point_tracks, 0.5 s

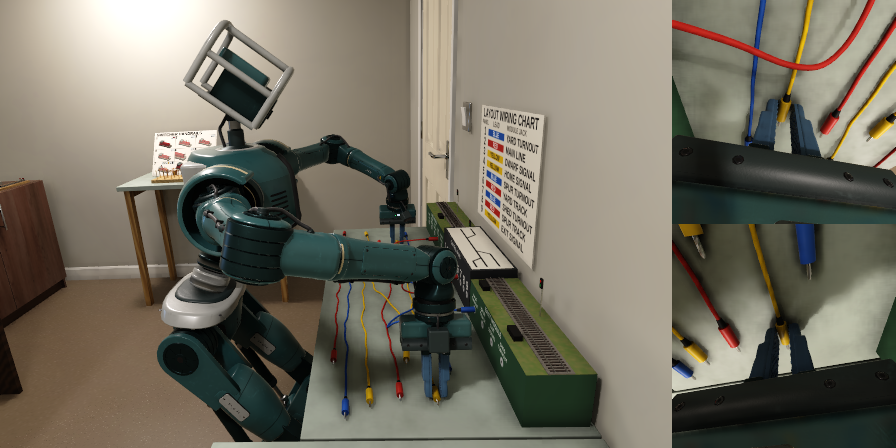R 166 274 746, 4 99 9, 100 -4 -6, 14. L 198 53 1450, 6 87 49, -100 4 6, 16. Base. Camera 508, -5 -95 -30
0: (433.3, 316.8, 0.735)
1: (424.6, 387.2, 0.747)
2: (444.9, 386.9, 0.745)
10: (396.3, 206.5, 1.391)
11: (390.6, 239.6, 1.451)
12: (401.8, 239.2, 1.449)
base: (0.000, 0.000, 0.000)

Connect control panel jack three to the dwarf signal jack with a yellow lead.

0: (432.6, 318.2, 0.735)
1: (428.0, 388.6, 0.746)
2: (440.1, 388.4, 0.745)
10: (396.2, 206.7, 1.393)
11: (393.1, 239.7, 1.452)
12: (399.3, 239.5, 1.451)
